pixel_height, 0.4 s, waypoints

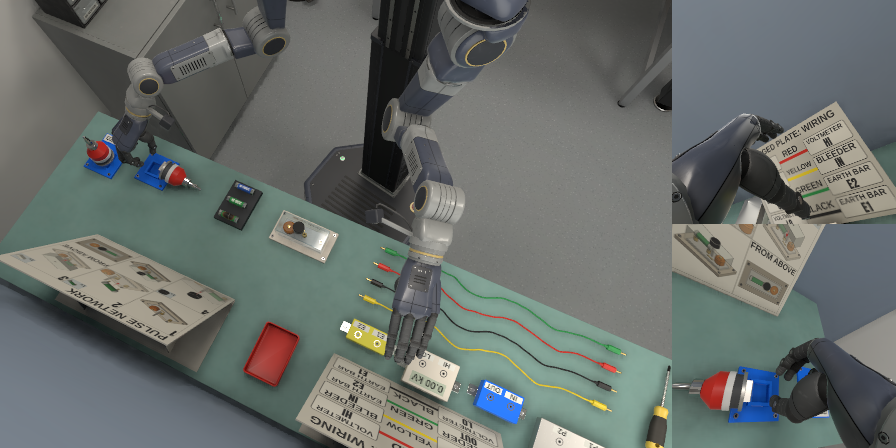R -520 1089 590, 1 100 0, -74 1 -68, 28, tips 15 25 125, 23 68 126, 6 68 126, -10 40 66, -21 39 60. L 96 858 114, -13 87 -48, 22 50 84, 96, tips 15 12 123, 21 -106 124, 4 -106 125, -13 -107 122, -28 -104 102. Base. Camera 1181, -2 94 34, 100 2 0

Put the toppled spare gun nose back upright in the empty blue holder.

R146156097506496506533t500480500i500520500m500519500r500500499l500500500 L396326323t500500500m500500500 B500500500
